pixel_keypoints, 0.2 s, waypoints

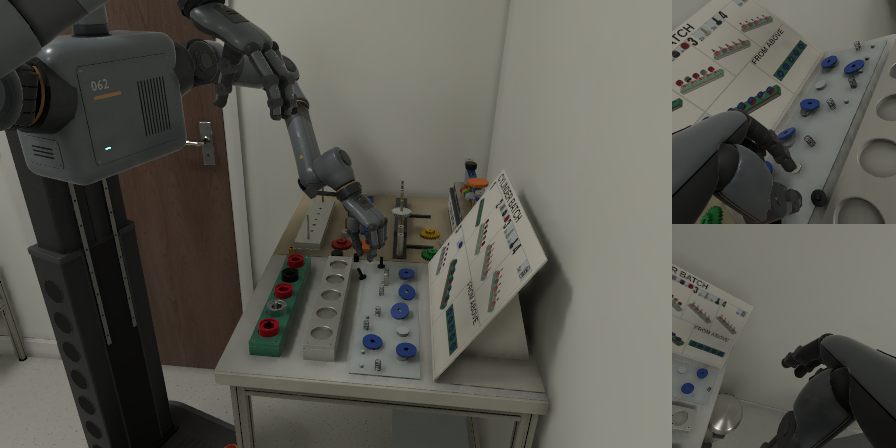R -118 -174 727, 0 90 43, 89 19 -41, 96, tips 17 -13 122, 29 106 123, 6 107 125, -18 107 121. L 72 68 1195, 4 92 38, -75 -22 62, 9, tips 16 -28 123, 25 -64 125, 6 -44 75, -13 -40 67. Base. Camera 645, 0 -90 -43

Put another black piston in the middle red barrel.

R411184500385313500452324500t500500500 L528473503526542501533546505t500500500i500500500m500500500r500500500 B500500500
